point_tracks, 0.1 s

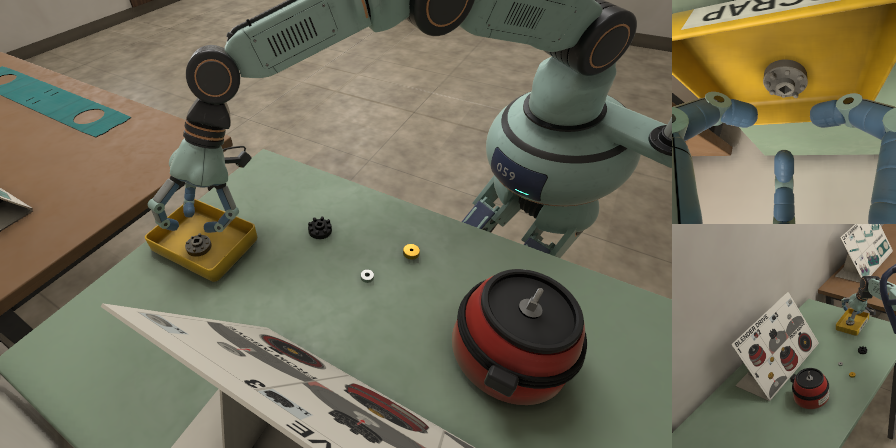R -247 2 681, -28 87 41, 37 49 -79, 47, tips 0 -32 132, 27 16 133, -28 16 133. Camera 537, -4 -70 -71
0: (199.5, 158.1, 0.632)
1: (187.5, 214.9, 0.707)
2: (190.7, 234.5, 0.654)
3: (0.000, -0.032, 0.132)
4: (0.027, 0.016, 0.133)
5: (-0.028, 0.016, 0.133)

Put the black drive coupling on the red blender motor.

0: (197.9, 142.7, 0.613)
1: (186.2, 202.7, 0.688)
2: (189.4, 221.8, 0.636)
4: (0.026, 0.015, 0.132)
